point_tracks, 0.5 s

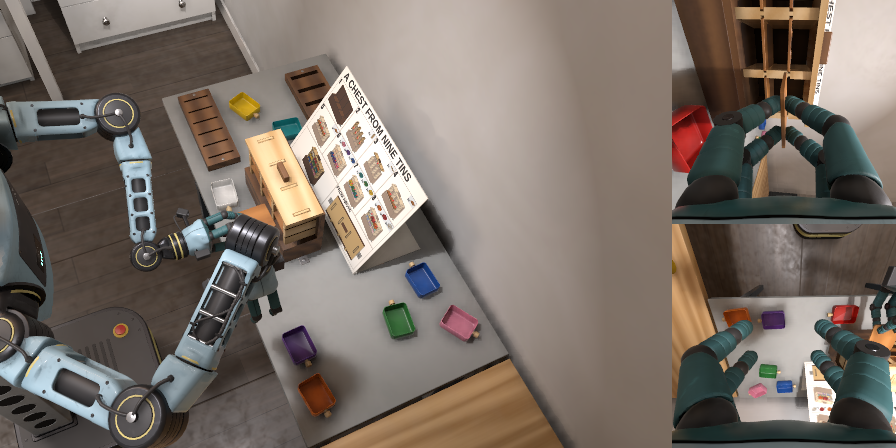R -150 137 1142, -8 50 86, -41 -80 43, 60, tips 19 -38 131, 19 38 131, -19 38 131, -19 -38 131. L -217 3 1388, 89 -31 35, 14 -54 -83, 0, tips 19 6 131, 19 -8 131, -19 -7 131, -19 7 130. Base. Camera 1352, 8 -51 -86
0: (253.6, 267.3, 1.039)
1: (263.3, 313.7, 1.125)
2: (248.2, 277.6, 1.159)
3: (0.019, -0.038, 0.131)
4: (0.019, 0.038, 0.131)
5: (-0.019, 0.038, 0.131)
6: (-0.019, -0.038, 0.131)
10: (189.8, 240.8, 1.346)
11: (240.6, 221.9, 1.379)
12: (240.5, 226.6, 1.396)
13: (0.019, 0.006, 0.131)
14: (0.019, -0.008, 0.131)
15: (-0.019, -0.007, 0.131)
16: (-0.019, 0.007, 0.130)
base: (0.000, 0.000, 0.000)

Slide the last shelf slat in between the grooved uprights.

0: (253.6, 267.2, 1.039)
1: (263.3, 313.7, 1.125)
2: (248.2, 277.4, 1.159)
10: (192.0, 242.9, 1.346)
11: (243.2, 224.4, 1.376)
12: (243.1, 228.9, 1.393)
13: (0.019, -0.017, 0.117)
14: (0.019, 0.027, 0.105)
15: (-0.019, 0.029, 0.105)
16: (-0.019, -0.025, 0.107)
